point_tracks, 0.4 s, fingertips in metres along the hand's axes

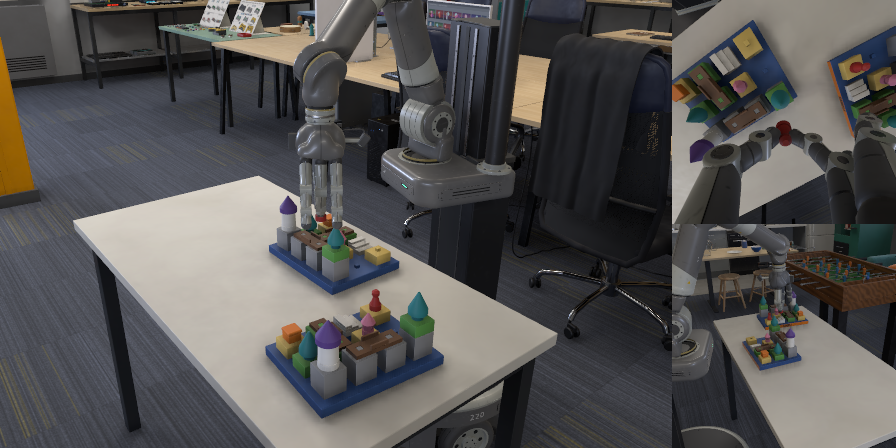R -33 -42 1257, -1 94 35, 5 35 -93, 8, tips 0 -16 176, 30 103 173, 0 15 178, -30 95 176. Base. Camera 684, 0 -91 -42
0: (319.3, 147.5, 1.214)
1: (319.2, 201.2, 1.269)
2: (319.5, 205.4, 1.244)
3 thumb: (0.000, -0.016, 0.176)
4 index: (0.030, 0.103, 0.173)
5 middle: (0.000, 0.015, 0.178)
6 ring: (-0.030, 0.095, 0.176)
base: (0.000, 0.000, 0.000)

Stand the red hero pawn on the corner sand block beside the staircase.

0: (354.0, 146.0, 1.259)
1: (352.6, 198.4, 1.311)
2: (353.2, 201.3, 1.292)
3 thumb: (0.000, -0.009, 0.174)
4 index: (0.030, 0.108, 0.170)
5 middle: (0.000, 0.004, 0.173)
